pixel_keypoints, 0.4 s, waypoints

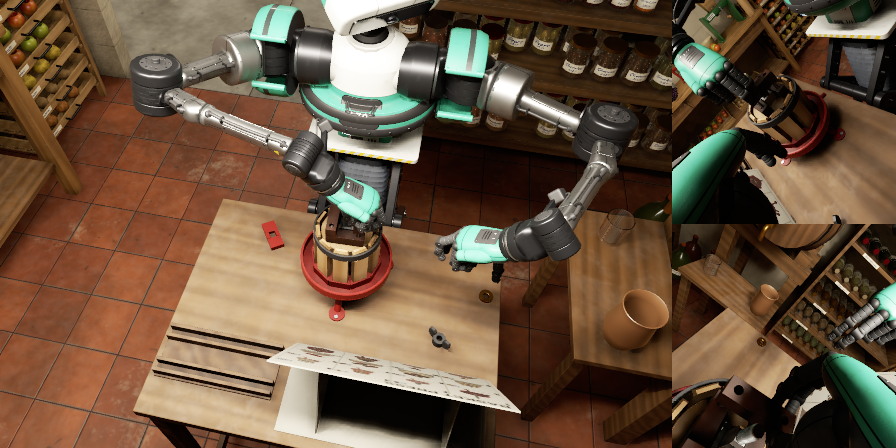R 47 -4 1097, -1 58 81, 98 15 -10, 17, tips 15 32 124, 24 64 125, 6 64 125, -10 42 56, -22 42 51. L 251 76 1026, 0 59 81, 85 42 -31, 90, tips 15 6 124, 24 -100 125, 6 -99 125, -10 -40 66, -22 -39 60. Base. Camera 1146, 0 -59 -81

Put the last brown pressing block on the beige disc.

R525444507516498506527501507t502516495i499492497m501494498r500500501l501500500 L646503500660580499604539501t500500500i500500500m500500500l500500500 B500500500
